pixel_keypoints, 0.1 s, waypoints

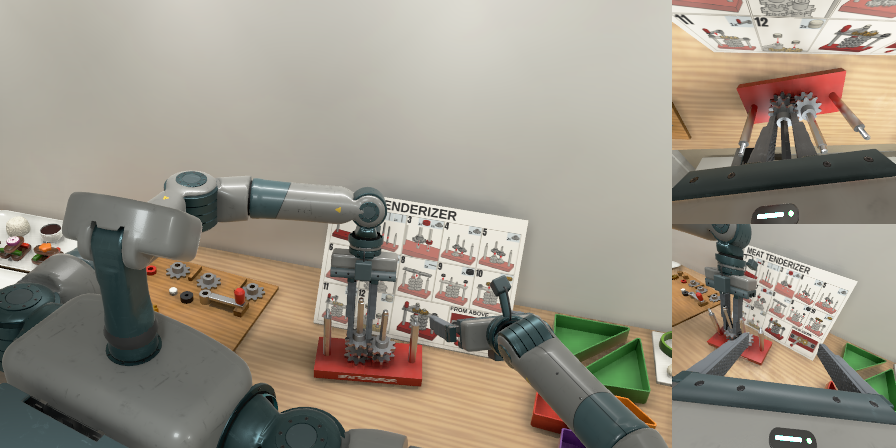R 246 174 1422, -15 -2 99, 99 -8 15, 128. L 48 218 1586, -6 97 26, 99 8 -7, 25. Base. Camera 1169, 2 -82 -57

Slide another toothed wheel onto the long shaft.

R657656500 L526575500537660500509656500 B500500500
